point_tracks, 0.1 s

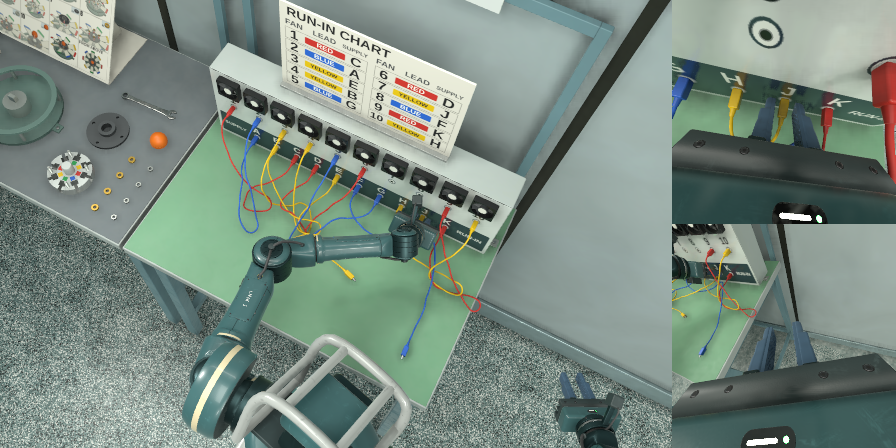R 495 327 1401, -2 -54 84, 100 3 4, 24. L 217 -10 1708, 30 -26 92, 88 44 -16, 24. Base. Camera 1593, 4 -43 -90
0: (590.7, 424.2, 1.300)
1: (560.9, 378.5, 1.400)
2: (581.4, 378.9, 1.402)
10: (410.8, 232.1, 1.598)
11: (427.5, 223.0, 1.705)
12: (412.1, 215.5, 1.712)
base: (0.000, 0.000, 0.000)

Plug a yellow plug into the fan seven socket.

0: (590.6, 424.2, 1.300)
1: (560.7, 378.6, 1.400)
2: (581.5, 378.9, 1.402)
10: (405.3, 233.5, 1.579)
11: (423.8, 225.2, 1.685)
12: (408.4, 217.1, 1.693)
